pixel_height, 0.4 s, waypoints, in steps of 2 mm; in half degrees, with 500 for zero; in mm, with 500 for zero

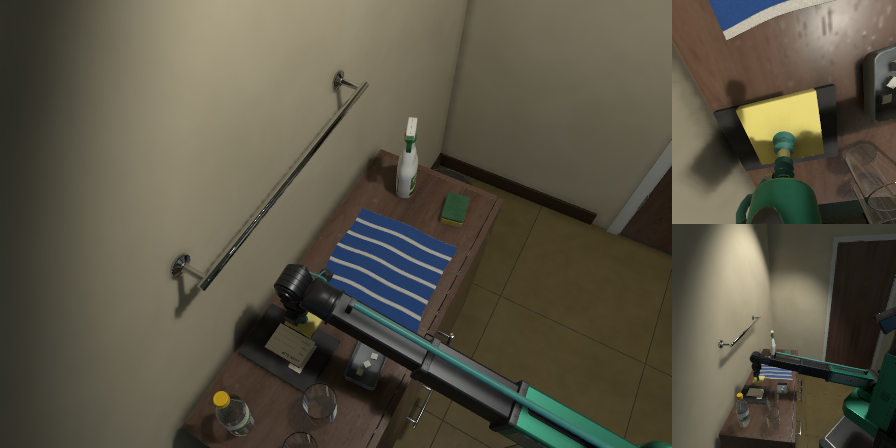R -139 1170 501, 0 100 0, 86 0 -51, 0. Camera 2062, -4 83 55, 100 5 0

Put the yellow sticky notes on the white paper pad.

R283339437500500500500
